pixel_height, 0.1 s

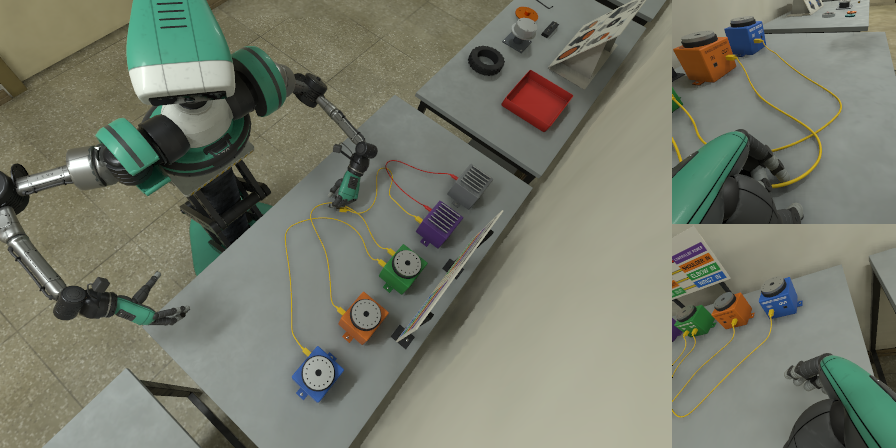R -351 1017 266, 47 57 68, 65 29 -70, 96, tips 15 -12 123, 21 106 124, 4 106 125, -13 107 122, -28 104 102. L 83 1193 665, -48 87 0, 1 0 100, 13, tips 16 -28 124, 15 -67 125, 7 -44 74, -10 -40 67, -21 -39 60. Base. Camera 1207, 8 90 43, 100 -9 0

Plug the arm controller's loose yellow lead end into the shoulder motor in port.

R170292190t500500500 L331193014500500500502t498502501i500500500m500500500r500501500l500500500 B500500500
